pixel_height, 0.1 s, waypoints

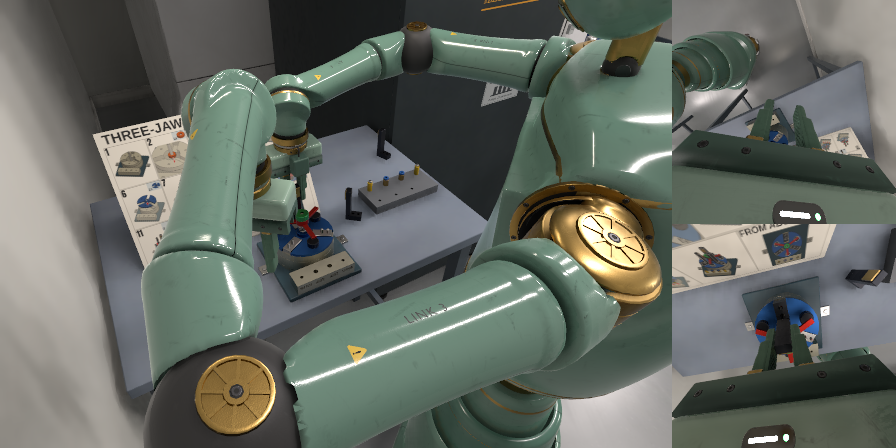R -86 537 690, 0 100 1, 86 0 50, 19. L -104 408 385, 1 100 -1, -98 1 17, 28. Base. Camera 685, 0 67 75, 100 0 0

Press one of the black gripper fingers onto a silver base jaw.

R294196147500500500481 L256259277500501500500 B500500500
